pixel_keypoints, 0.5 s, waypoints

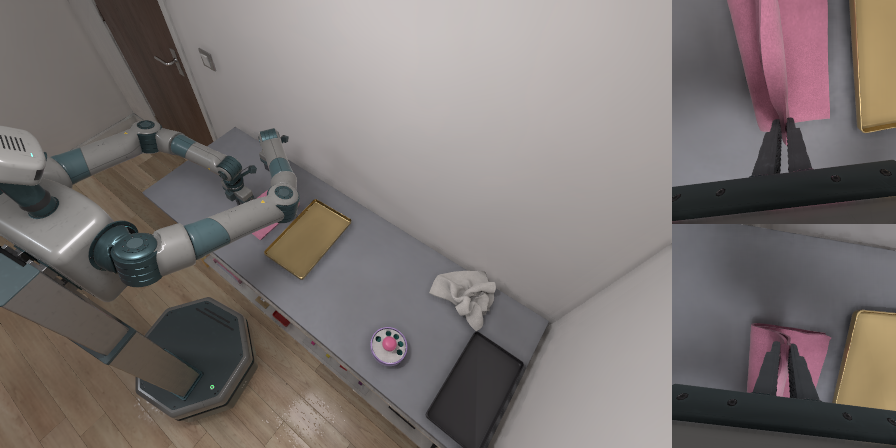R -245 -175 1558, 2 56 83, 77 51 -37, 13. L -374 -51 1474, 1 57 82, 77 52 -37, 9. Base. Camera 1283, -1 -56 -83

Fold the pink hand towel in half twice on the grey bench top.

R449429514450453513453457516 L412472515420498517416495513 B500500500
